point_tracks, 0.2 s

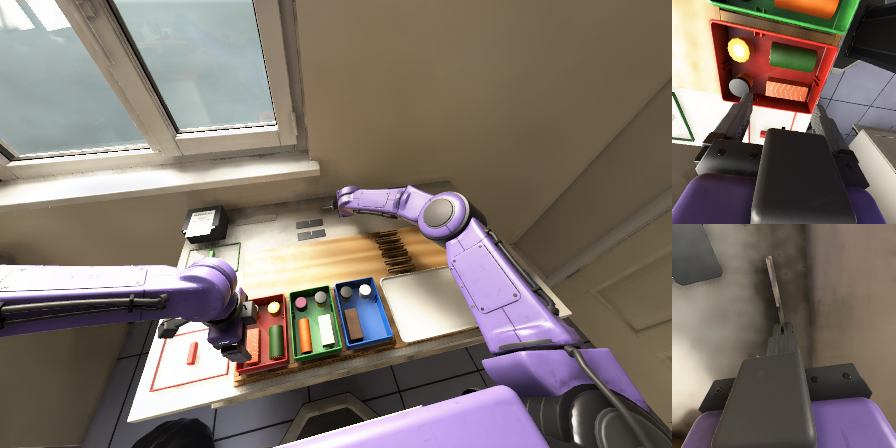R 18 -75 899, -14 -2 99, -14 -99 -4, 2. L -200 240 491, 0 69 73, 20 71 -67, 84. Base. Camera 636, 0 -68 -73
0: (345.0, 202.3, 0.781)
1: (339.8, 207.1, 0.900)
2: (339.0, 201.7, 0.899)
10: (224.5, 310.7, 0.404)
11: (242.0, 359.3, 0.456)
12: (245.7, 309.5, 0.526)
base: (0.000, 0.000, 0.000)

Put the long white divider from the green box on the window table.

0: (345.0, 202.3, 0.781)
1: (340.1, 209.3, 0.900)
2: (338.7, 199.5, 0.899)
10: (225.5, 312.4, 0.410)
11: (242.7, 360.2, 0.462)
12: (246.2, 310.8, 0.532)
